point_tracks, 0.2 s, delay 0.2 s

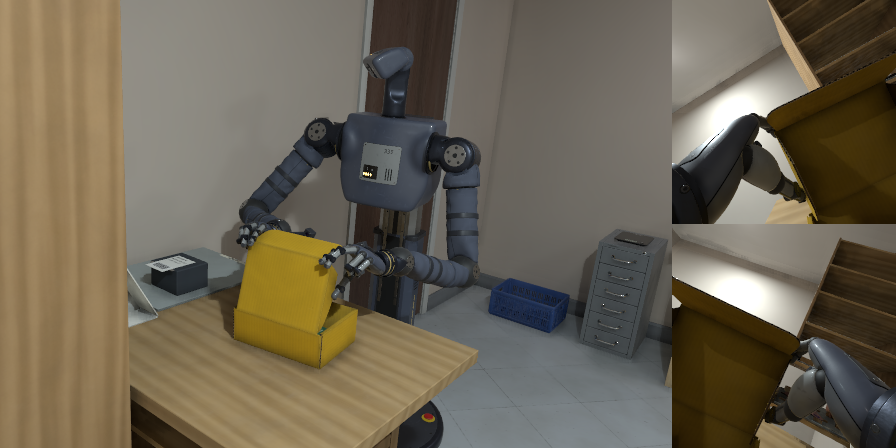R -197 79 1389, -18 68 -71, -17 -73 -66, 83, tips 12 -1 125, 24 99 125, 6 96 125, -10 41 60, -21 40 54. L -10 121 1291, -70 57 -44, 19 74 65, 90, tips 14 5 125, 24 -101 125, 7 -99 125, -10 -40 66, -21 -39 59. Base. Camera 661, 7 -96 -27
0: (265.8, 221.9, 1.474)
1: (258.4, 270.7, 1.423)
2: (246.8, 240.8, 1.355)
3: (0.012, -0.001, 0.125)
4: (0.024, 0.099, 0.125)
5: (0.006, 0.096, 0.125)
6: (-0.010, 0.041, 0.060)
7: (-0.021, 0.040, 0.054)
10: (366.8, 246.0, 1.344)
11: (335.2, 293.9, 1.327)
12: (325.5, 260.4, 1.255)
13: (0.014, 0.005, 0.125)
14: (0.024, -0.101, 0.125)
15: (0.007, -0.099, 0.125)
16: (-0.010, -0.040, 0.066)
17: (-0.021, -0.039, 0.059)
base: (0.000, 0.000, 0.000)

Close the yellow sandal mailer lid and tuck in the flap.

0: (273.1, 235.8, 1.521)
1: (263.0, 279.4, 1.447)
2: (257.1, 243.4, 1.393)
3: (0.015, -0.003, 0.125)
4: (0.024, 0.098, 0.125)
5: (0.006, 0.097, 0.125)
6: (-0.010, 0.040, 0.063)
7: (-0.021, 0.040, 0.057)
10: (373.6, 260.8, 1.391)
11: (337.9, 300.4, 1.351)
12: (334.9, 264.3, 1.299)
13: (0.016, 0.001, 0.126)
14: (0.023, -0.097, 0.126)
15: (0.007, -0.095, 0.126)
16: (-0.010, -0.040, 0.064)
17: (-0.020, -0.039, 0.056)
